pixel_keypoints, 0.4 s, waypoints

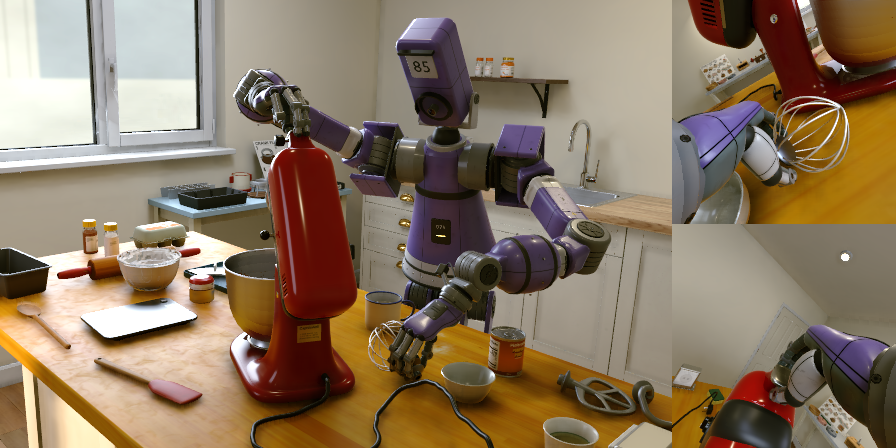R -66 -156 1181, 29 85 -44, 25 -51 -82, 28, tips 16 20 125, 23 63 125, 8 63 124, -11 43 55. L 143 269 1288, -21 93 30, 77 -3 64, 49, tips 12 -15 124, 22 -84 125, 4 -74 124, -14 -75 122. Base. Camera 587, 3 -97 -23

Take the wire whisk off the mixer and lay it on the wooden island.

R446293501461378496465361506t505533490i497482493m497482490r500499501 L588623500589700506556712494t503508500i498490499m499479502r501480499 B500500500
